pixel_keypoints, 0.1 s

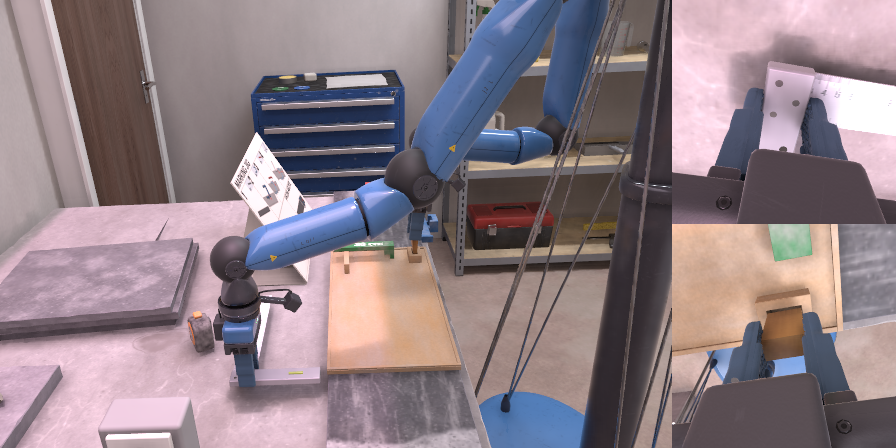R 187 18 1371, -6 91 41, 0 -41 91, 29. L -153 260 1005, 4 91 41, 0 -41 91, 31. Base. Camera 689, -5 -91 -41

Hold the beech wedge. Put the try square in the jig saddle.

R585428501579501510577496492 L405598484412682471411692499 B500500500
